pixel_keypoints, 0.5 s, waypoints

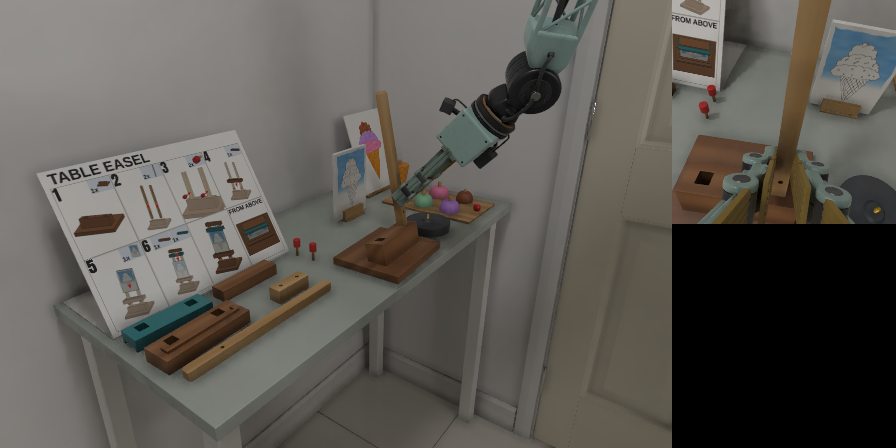R 153 -67 1051, -55 53 65, 57 -33 75, 17. Camera 486, -2 -92 -39

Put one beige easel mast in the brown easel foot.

R607402500563458495574448506
